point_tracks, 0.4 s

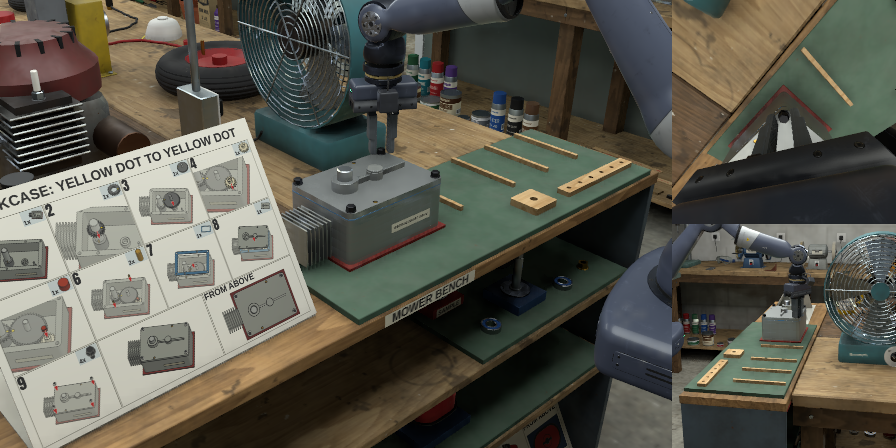R 81 -139 1367, 0 88 47, 98 -9 16, 21. Base. Camera 653, 0 -88 -48
0: (382.2, 79.5, 1.311)
1: (369.2, 145.7, 1.364)
2: (391.6, 144.0, 1.371)
base: (0.000, 0.000, 0.000)

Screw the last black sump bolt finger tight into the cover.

0: (382.9, 71.3, 1.302)
1: (369.9, 138.3, 1.355)
2: (392.5, 136.5, 1.362)
